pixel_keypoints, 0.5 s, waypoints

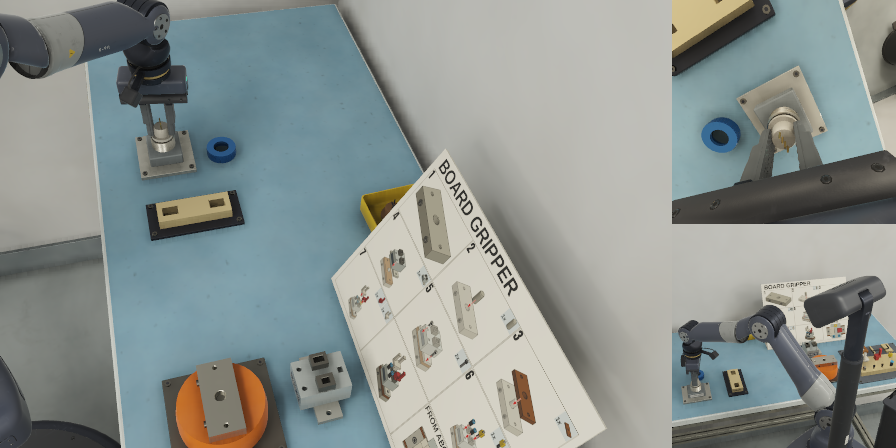R -316 -174 1198, -7 64 77, -99 4 -12, 25. Camera 892, 7 -65 -76

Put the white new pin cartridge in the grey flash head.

R316276503349356504302358501
